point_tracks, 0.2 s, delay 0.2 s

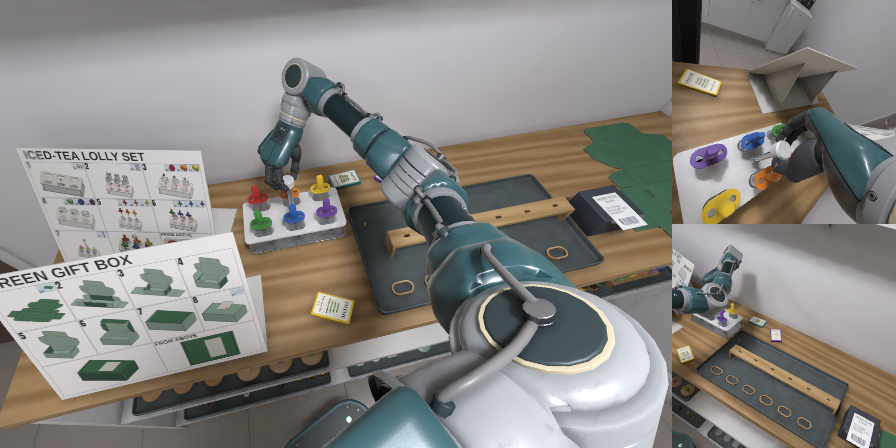R -115 -104 710, -1 57 82, -60 66 -46, 23, tips 15 27 124, 24 65 125, 6 66 125, -10 43 56, -22 42 51. Base. Head -34 54. Camera 1591, 0 -58 -82
0: (279.4, 139.5, 0.611)
1: (292.7, 174.4, 0.720)
2: (280.6, 185.0, 0.700)
3: (0.015, 0.027, 0.124)
4: (0.024, 0.065, 0.125)
5: (0.006, 0.066, 0.125)
6: (-0.010, 0.043, 0.056)
7: (-0.022, 0.042, 0.051)
base: (0.000, 0.000, 0.000)
head: (-0.601, 0.950)

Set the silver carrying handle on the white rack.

0: (279.0, 139.4, 0.614)
1: (291.2, 176.8, 0.717)
2: (282.4, 183.2, 0.705)
3: (0.017, 0.043, 0.120)
4: (0.022, 0.057, 0.123)
5: (0.006, 0.057, 0.122)
7: (-0.021, 0.042, 0.050)
